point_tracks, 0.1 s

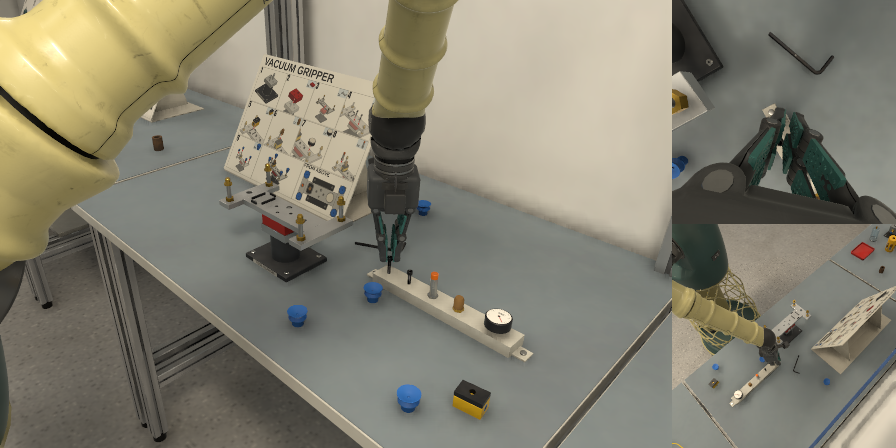R 92 37 984, 0 84 54, 100 0 0, 9. Camera 576, -1 -87 -48
0: (391.9, 183.9, 0.918)
1: (380.0, 244.7, 0.984)
2: (396.6, 244.6, 0.984)

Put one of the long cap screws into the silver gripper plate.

0: (392.3, 173.6, 0.905)
1: (382.6, 236.0, 0.970)
2: (394.3, 235.7, 0.971)
